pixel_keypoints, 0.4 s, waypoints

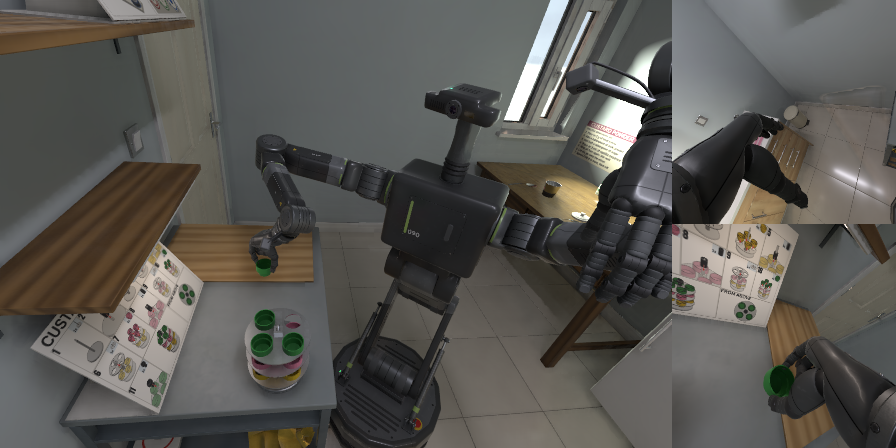R -212 118 900, -9 82 56, -86 -35 37, 29, tips 15 16 125, 15 74 126, 7 45 63, -10 42 56, -22 42 51. L 297 37 355, -9 83 55, 55 -42 72, 96, tips 15 12 123, 21 -106 124, 4 -106 125, -13 -107 122, -28 -104 102. Base. Camera 783, 9 -82 -56

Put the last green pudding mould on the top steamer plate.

R447541337452599352441592347t501511499i501489498m500500500r500499501l500500500 L823403498 B500500500
